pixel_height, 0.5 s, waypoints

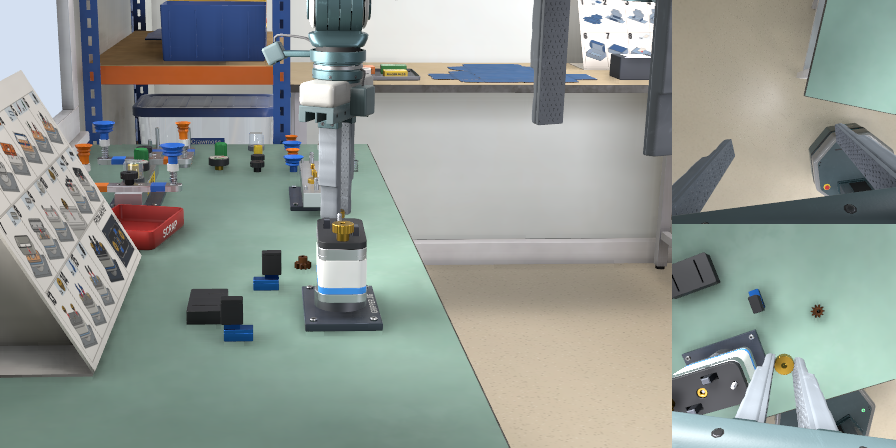R 3 335 1353, 0 100 0, 40 0 92, 23. L 200 132 805, 0 100 0, -40 0 92, 128. Base. Camera 439, 0 26 97, 100 -1 0

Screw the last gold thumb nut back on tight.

R338174155501370499494 L600122307500500500500 B500500500
